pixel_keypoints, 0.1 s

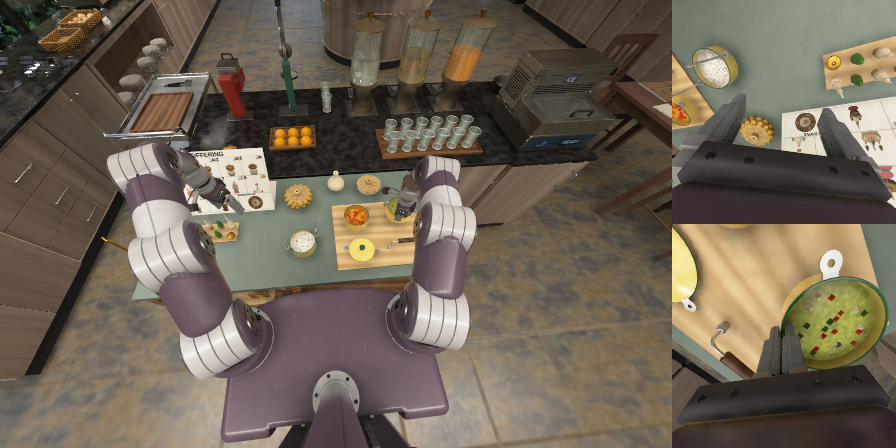R 276 -31 996, 0 51 86, 33 -81 49, 6. L -395 -61 831, 18 48 86, -91 -24 33, 94. Base. Camera 940, 0 -51 -86

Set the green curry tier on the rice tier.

R568464495560490500561486493 L372444500 B500500500
